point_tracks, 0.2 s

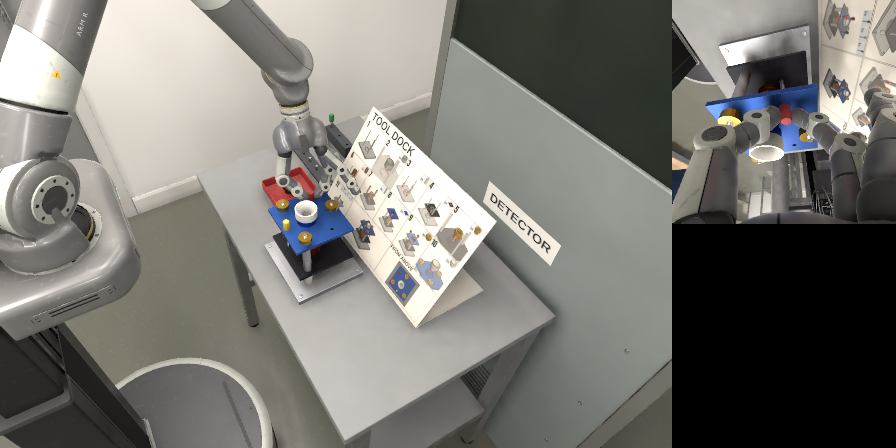R -59 -73 1119, 13 84 53, 96 -24 14, 9, tips 0 -16 175, 30 97 176, 0 17 179, -30 97 176. Base. Camera 1792, -1 -66 -75
0: (299.4, 140.2, 1.055)
1: (302.0, 191.7, 1.117)
2: (314.8, 188.7, 1.121)
3: (0.000, -0.016, 0.175)
4: (0.030, 0.097, 0.176)
5: (0.000, 0.017, 0.179)
6: (-0.030, 0.097, 0.176)
base: (0.000, 0.000, 0.000)

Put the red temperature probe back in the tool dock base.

0: (299.3, 140.3, 1.056)
1: (301.2, 191.9, 1.117)
2: (315.5, 188.5, 1.122)
3: (0.000, -0.019, 0.175)
4: (0.030, 0.098, 0.176)
5: (0.000, 0.019, 0.178)
6: (-0.030, 0.098, 0.176)
